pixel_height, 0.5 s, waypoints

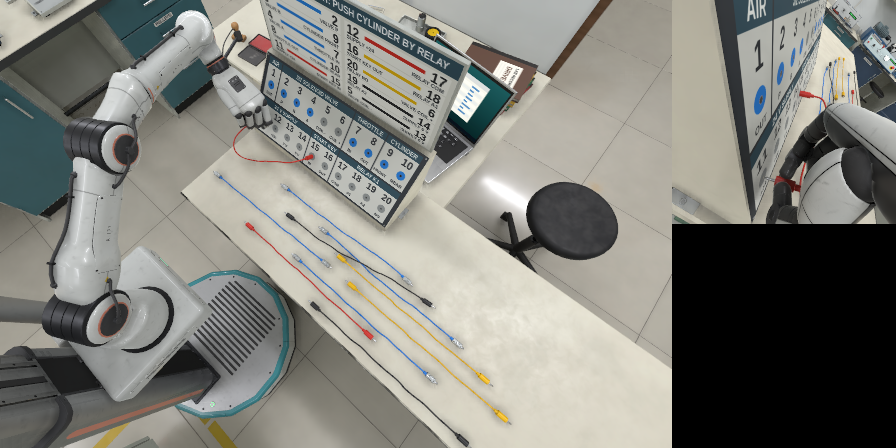R -298 817 672, -6 100 -6, 75 0 -66, 0, tips 25 52 155, 26 79 157, 9 64 89, -14 61 79, -32 59 72. Base. Camera 892, -4 93 36, 100 5 0

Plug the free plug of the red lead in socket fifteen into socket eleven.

R257123073t502511495i502489494m500500500r500500500l500500500 B500500500
